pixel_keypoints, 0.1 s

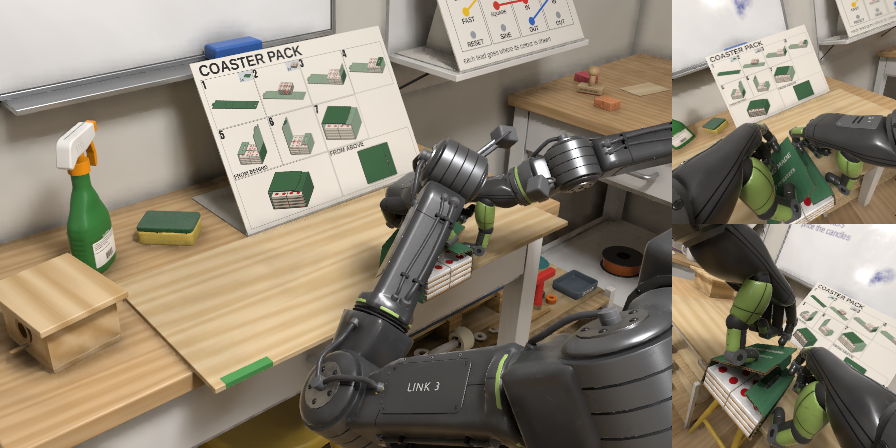R 166 28 1150, -39 83 40, -82 -51 25, 31, tips 16 15 107, 16 78 107, 6 44 74, -10 40 66, -21 39 60. L 135 7 1099, 23 66 71, 59 49 -64, 30, tips 17 -16 107, 16 -79 108, 6 -43 74, -10 -40 66, -22 -39 60. Base. Camera 615, 0 -88 -47

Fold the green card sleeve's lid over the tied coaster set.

R641430502621543502591516503t500500500i499501502m500500499r500500499l500500500 L573423508600526500579502503t500501500i500500500m500500500r500500500l500500500 B500500500
